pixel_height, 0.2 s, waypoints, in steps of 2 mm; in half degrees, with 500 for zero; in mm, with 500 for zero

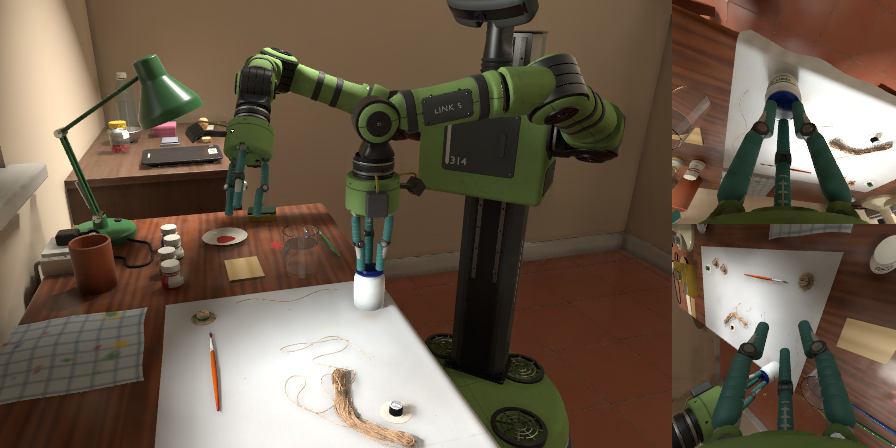R -157 291 816, -6 76 -64, -83 32 45, 41. L 54 370 771, -1 100 0, 89 1 -45, 22. Camera 1202, 0 37 93, 100 0 0

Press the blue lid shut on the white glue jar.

R240206455500500500500 L369268408501501499499
